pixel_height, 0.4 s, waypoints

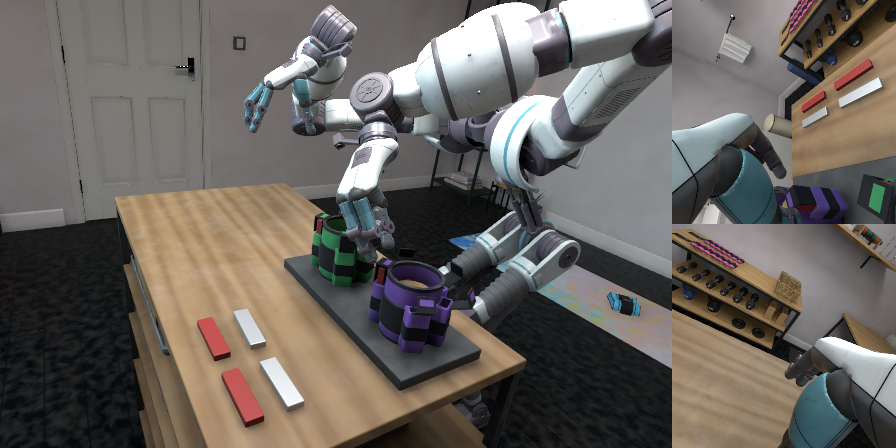R -109 204 1059, 0 100 0, -94 0 -33, 119, tips 21 -13 152, 30 130 154, 6 130 155. L 100 304 648, 40 89 -23, 49 0 87, 25, tips 21 -26 153, 22 -89 154, 9 -54 93. Camera 463, 4 39 92, 100 -10 0

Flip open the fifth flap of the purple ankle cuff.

R281125259 L378256138500500499501t500500500i500500500m500500499
